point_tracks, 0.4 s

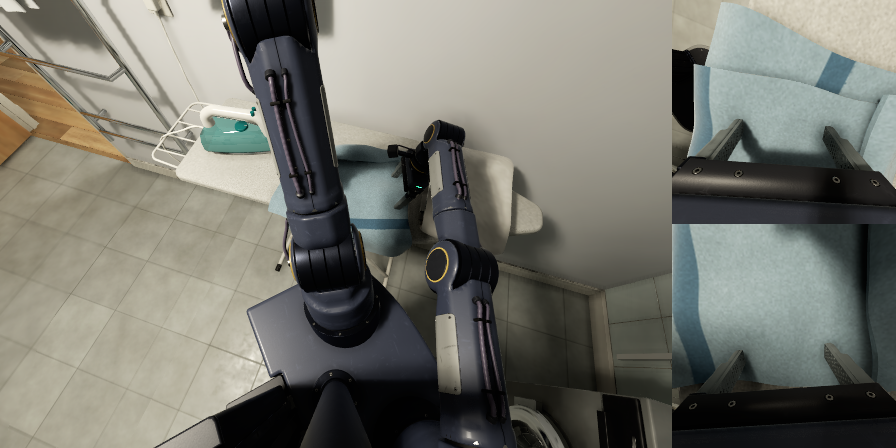R 182 -102 811, -27 41 87, 2 -90 43, 100. L -66 -118 818, -5 44 90, 2 -90 44, 101. Camera 1584, 0 -44 -90
0: (418.1, 164.8, 0.706)
1: (397.9, 206.5, 0.785)
2: (394.9, 172.1, 0.836)
10: (311.9, 157.4, 0.711)
11: (314.0, 167.4, 0.845)
12: (311.7, 201.1, 0.791)

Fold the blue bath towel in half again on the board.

0: (417.5, 166.4, 0.709)
1: (397.4, 206.9, 0.789)
2: (394.6, 175.0, 0.838)
10: (311.8, 158.3, 0.713)
11: (313.7, 170.7, 0.843)
12: (311.8, 199.0, 0.797)
